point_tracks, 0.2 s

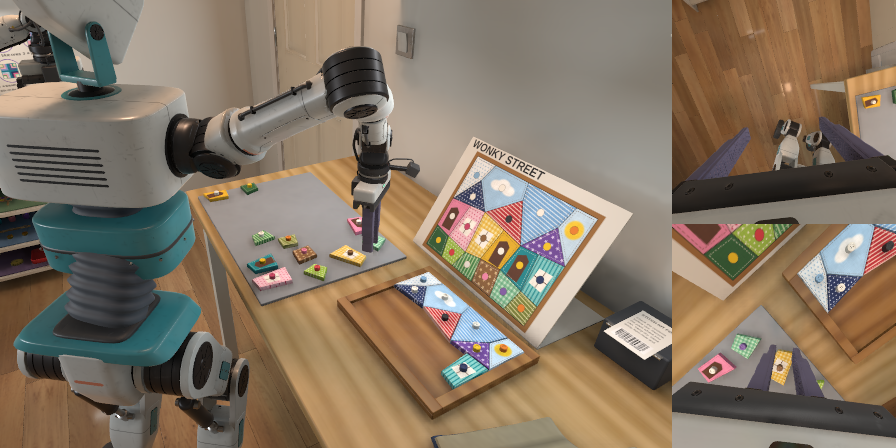R 80 43 1095, 0 86 51, -36 48 -80, 30. L -686 -252 1202, 0 85 52, 93 -19 32, 128. Base. Camera 1451, 0 -86 -52
0: (371.3, 195.8, 1.034)
1: (372.3, 235.9, 1.115)
2: (366.0, 246.7, 1.076)
10: (54.5, 78.1, 1.139)
11: (100.1, 121.9, 1.225)
12: (36.4, 129.0, 1.178)
base: (0.000, 0.000, 0.000)

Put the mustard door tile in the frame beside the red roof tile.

0: (356.1, 187.5, 1.071)
1: (357.4, 226.5, 1.154)
2: (352.3, 236.9, 1.113)
10: (54.5, 78.1, 1.139)
11: (100.2, 121.9, 1.225)
12: (36.5, 129.0, 1.178)
